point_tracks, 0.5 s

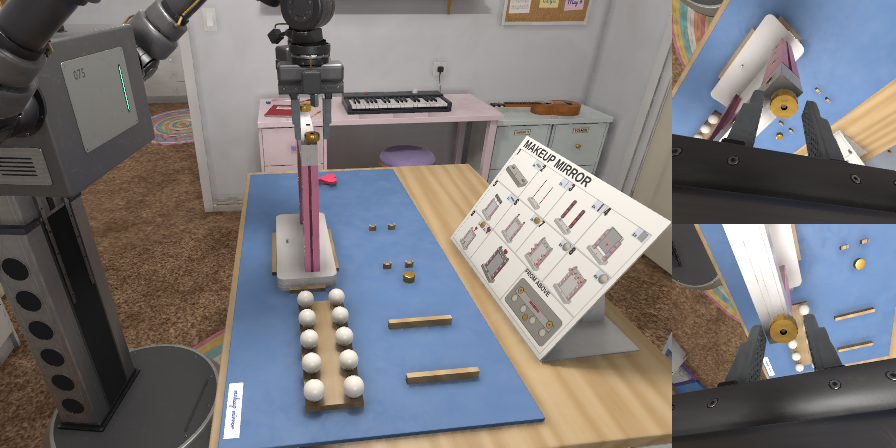R -44 -168 828, 0 88 48, 100 -4 7, 40. L -69 -271 1010, 0 88 48, 81 -29 52, 40. Base. Camera 1386, 0 -88 -48
0: (309.1, 62.1, 0.770)
1: (294.5, 131.4, 0.826)
2: (327.5, 130.4, 0.830)
10: (301.9, 44.3, 0.952)
11: (315.1, 99.7, 1.026)
12: (292.3, 103.7, 0.994)
base: (0.000, 0.000, 0.000)

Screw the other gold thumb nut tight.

0: (309.5, 61.7, 0.770)
1: (307.5, 131.8, 0.821)
2: (315.1, 129.2, 0.835)
10: (301.7, 44.5, 0.952)
11: (304.8, 100.8, 1.018)
12: (302.9, 103.0, 1.001)
